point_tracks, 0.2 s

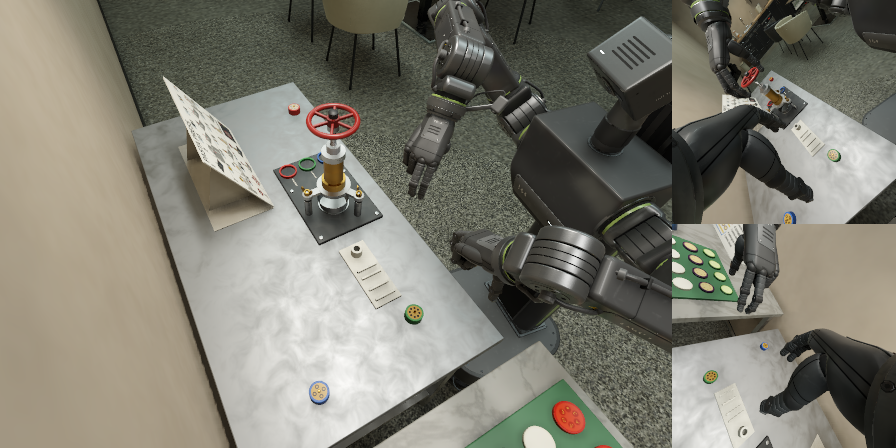R 165 -81 696, 0 60 80, -53 68 -51, 64, tips 12 1 105, 20 77 105, 5 77 106, -8 34 56, -17 32 50. L 227 75 619, 0 60 80, 35 75 -56, 81, tips 13 10 103, 20 -86 105, 5 -89 105, -9 -34 55, -18 -33 50. Base. Camera 916, 0 -60 -80
0: (439.7, 126.1, 0.600)
1: (434.1, 165.0, 0.718)
2: (415.6, 193.3, 0.675)
3: (0.012, 0.001, 0.105)
4: (0.020, 0.077, 0.105)
5: (0.005, 0.077, 0.106)
6: (-0.008, 0.034, 0.056)
7: (-0.017, 0.032, 0.050)
10: (499.8, 225.1, 0.524)
11: (492.1, 295.6, 0.591)
12: (457.6, 245.2, 0.648)
13: (0.013, 0.010, 0.103)
14: (0.020, -0.086, 0.105)
15: (0.005, -0.089, 0.105)
16: (-0.009, -0.034, 0.055)
17: (-0.018, -0.033, 0.050)
base: (0.000, 0.000, 0.000)

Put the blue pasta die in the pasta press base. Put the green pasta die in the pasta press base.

0: (439.4, 140.7, 0.613)
1: (434.5, 176.8, 0.730)
2: (415.3, 204.9, 0.688)
5: (0.005, 0.078, 0.106)
6: (-0.008, 0.034, 0.055)
10: (489.3, 233.5, 0.528)
11: (485.1, 301.4, 0.596)
12: (447.4, 252.8, 0.651)
14: (0.019, -0.089, 0.104)
15: (0.005, -0.088, 0.105)
